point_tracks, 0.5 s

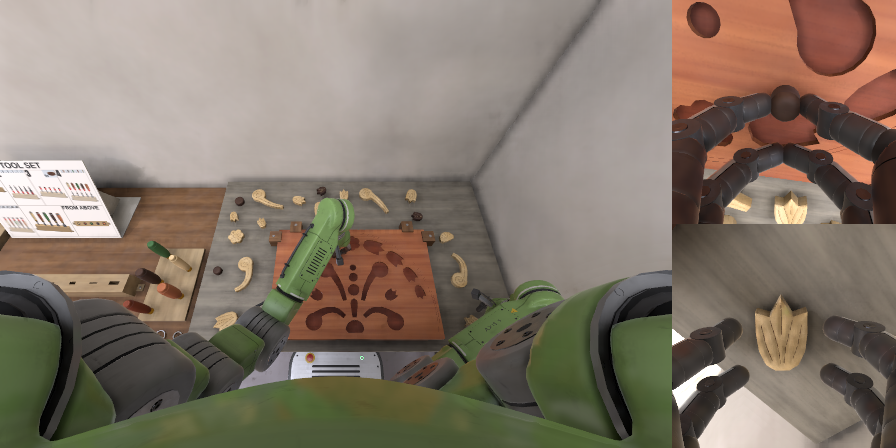R 426 290 747, 0 50 87, 65 -66 38, 52, tips 18 -34 147, 18 33 146, -18 33 146, -18 -33 146. L -9 80 833, -3 40 92, -98 16 -10, 15, tips 18 16 146, 18 -15 146, -18 -5 143, -18 5 143. Base. Head 0 60. Camera 838, 0 -49 -87
0: (503.1, 314.0, 0.643)
1: (474.2, 331.6, 0.734)
2: (484.7, 311.8, 0.761)
3: (0.018, -0.034, 0.147)
4: (0.018, 0.033, 0.146)
5: (-0.018, 0.033, 0.146)
6: (-0.018, -0.033, 0.146)
10: (333.0, 234.3, 0.723)
11: (327.0, 248.4, 0.831)
12: (337.4, 246.6, 0.834)
13: (0.018, 0.016, 0.146)
14: (0.018, -0.015, 0.146)
15: (-0.018, -0.005, 0.143)
16: (-0.018, 0.005, 0.143)
base: (0.000, 0.000, 0.000)
head: (-0.001, 1.052)

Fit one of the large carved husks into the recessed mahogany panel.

0: (503.5, 314.1, 0.643)
1: (474.5, 331.7, 0.734)
2: (485.0, 311.8, 0.761)
4: (0.018, 0.034, 0.146)
5: (-0.018, 0.034, 0.146)
6: (-0.018, -0.034, 0.146)
10: (355.9, 248.6, 0.707)
11: (348.8, 258.7, 0.818)
12: (355.0, 257.5, 0.820)
13: (0.018, -0.001, 0.139)
14: (0.018, 0.010, 0.134)
15: (-0.018, 0.009, 0.135)
16: (-0.018, -0.009, 0.135)
